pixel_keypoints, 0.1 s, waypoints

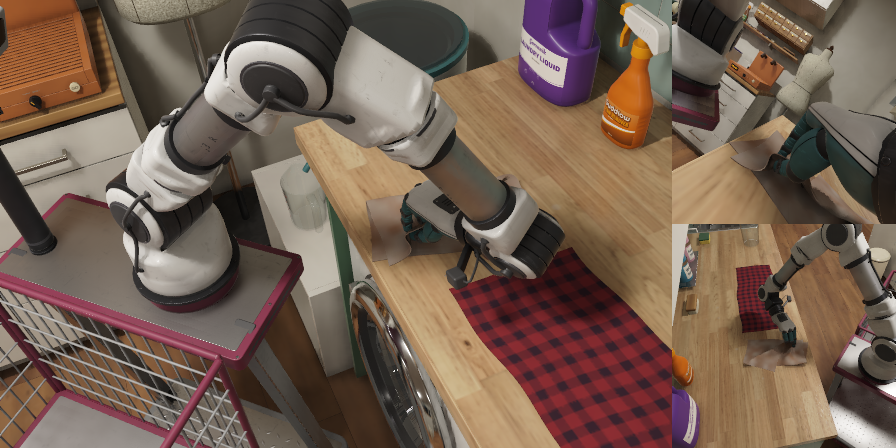R 115 7 1004, -19 34 92, -56 -81 18, 0, tips 15 37 124, 17 52 125, 7 43 68, -10 41 60. Camera 1668, -11 -69 -71

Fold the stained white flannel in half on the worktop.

R604453498578508496571491497t501506498i501495498m500501496r500501497
